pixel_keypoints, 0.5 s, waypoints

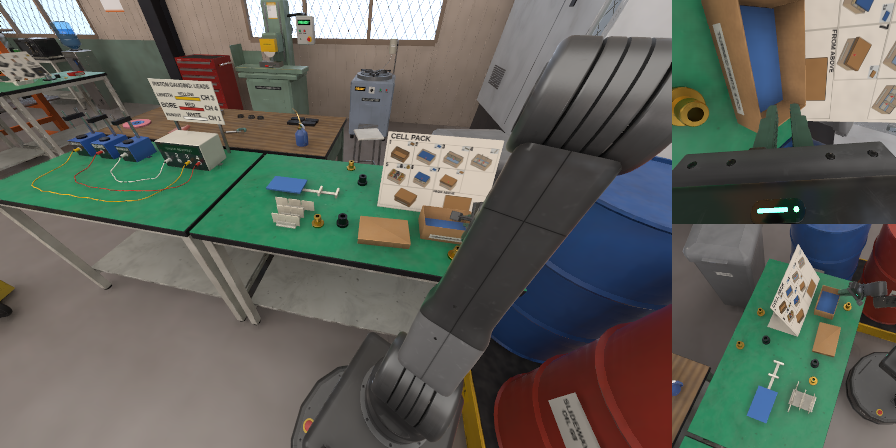R 431 -9 730, 18 -5 98, 13 -99 -7, 14. Base. Camera 602, 0 -73 -68

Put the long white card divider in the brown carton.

R652489471632496476634480476
